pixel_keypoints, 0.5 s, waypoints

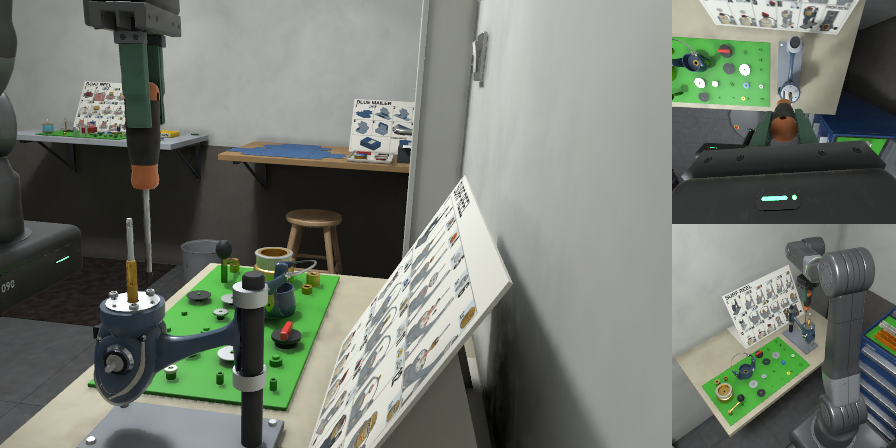R -181 -105 536, -1 97 25, 0 25 -97, 31. Base. Camera 373, 5 -97 -25

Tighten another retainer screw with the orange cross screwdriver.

R302138498302333467319334545 B500500500
